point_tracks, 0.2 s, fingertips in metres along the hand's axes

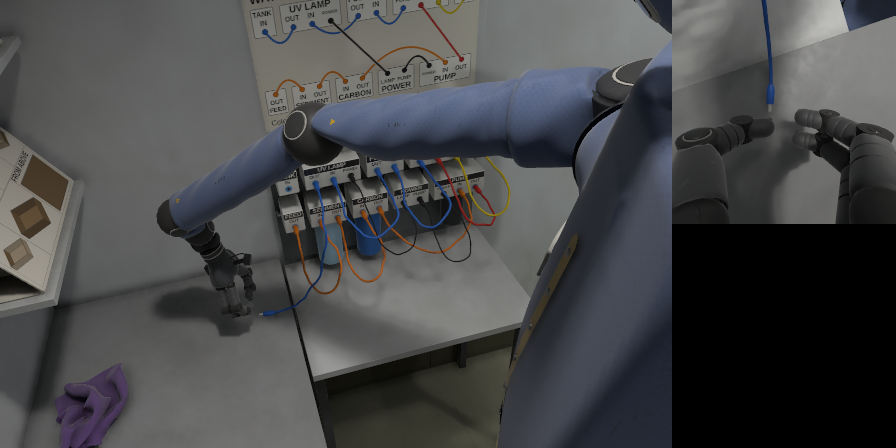R -237 216 1489, 38 76 52, -15 61 -78, 22, tips 0 -23 159, 15 22 160, -15 22 160. Base. Camera 1883, -9 -79 -61
0: (225.6, 271.0, 1.427)
1: (249.3, 297.3, 1.505)
2: (245.1, 308.5, 1.472)
3 thumb: (0.000, -0.023, 0.159)
4 index: (0.015, 0.022, 0.160)
5 middle: (-0.015, 0.022, 0.160)
base: (0.000, 0.000, 0.000)

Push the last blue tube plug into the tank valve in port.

0: (226.7, 275.7, 1.434)
1: (249.9, 301.4, 1.514)
2: (245.8, 312.6, 1.481)
4 index: (0.015, 0.021, 0.161)
